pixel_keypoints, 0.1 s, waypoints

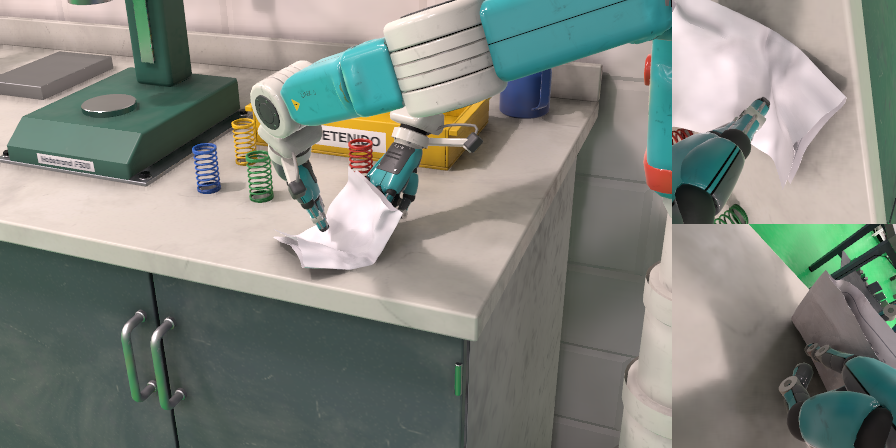R 76 -2 1028, 11 85 51, -69 43 -58, 0, tips 21 55 58, 17 91 68, 3 27 42, -7 24 39, -14 25 36. L -69 -3 948, -60 68 43, -69 -17 -70, 19, tips 37 -69 49, 18 -95 64, 2 -101 68, -11 -97 63, -26 -82 55. Camera 1324, -4 -89 -45

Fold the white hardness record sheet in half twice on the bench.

R555358500t500500499i500501500m500500500r501500501l501499500 L504414518427524520450531516t499501501i500500500m500500500r500500500l500500501
